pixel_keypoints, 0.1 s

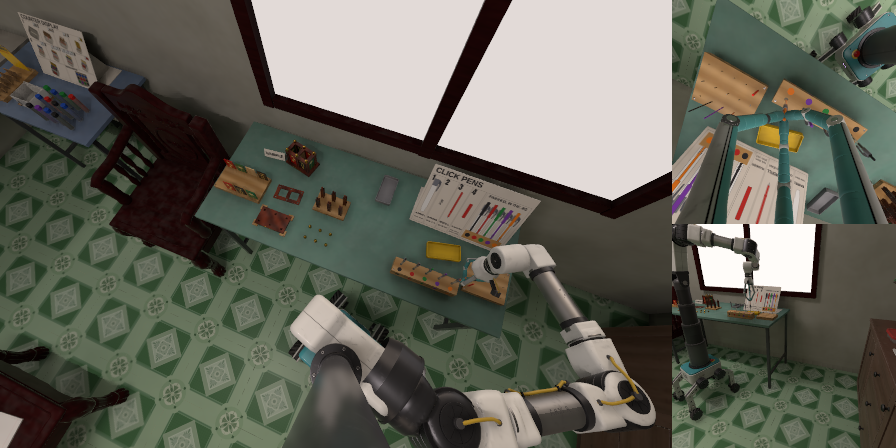R 489 204 1091, 1 36 93, -93 -35 14, 1, tips 0 -6 199, 6 4 199, -7 4 199. Base. Head 39 69. Camera 2037, -1 -36 -93

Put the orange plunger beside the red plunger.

R646567479632579482630578480t500508497i489492495m512493495 B500500500
